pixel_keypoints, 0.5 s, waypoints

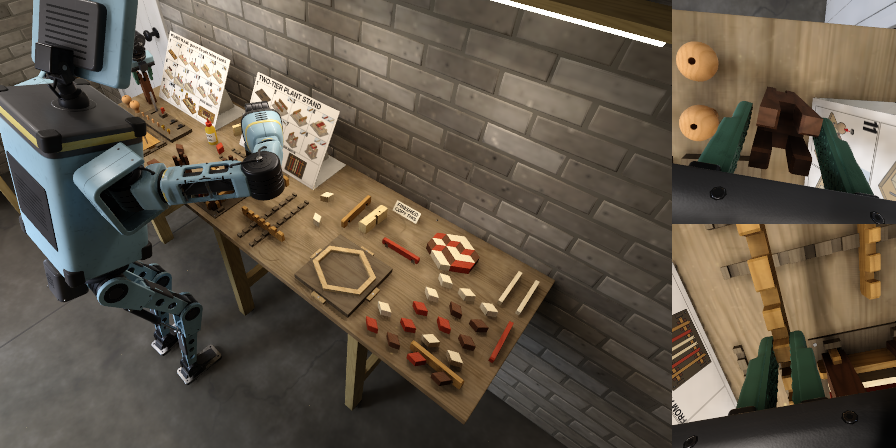R -236 -193 1428, 0 68 74, -66 56 -51, 12. L -862 -651 1893, -17 50 85, 77 -47 43, 52. Base. Camera 1076, 0 -67 -74

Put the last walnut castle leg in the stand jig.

R425370500432411498428416502 L303250500313280497304285503 B500500500
